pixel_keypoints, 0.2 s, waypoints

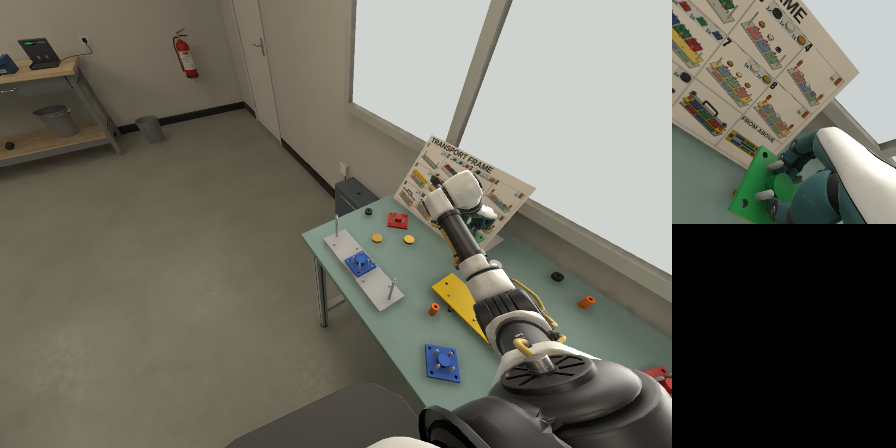R 408 23 785, 6 78 63, 89 -33 33, 23, tips 15 28 124, 23 66 125, 6 66 125, -10 43 56, -22 42 51. Base. Head -22 45. Camera 1558, 0 -70 -71

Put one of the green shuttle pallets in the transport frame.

R621466486609517491614512485t501519494i499492498m499490496r500500500l500500500 B500500500
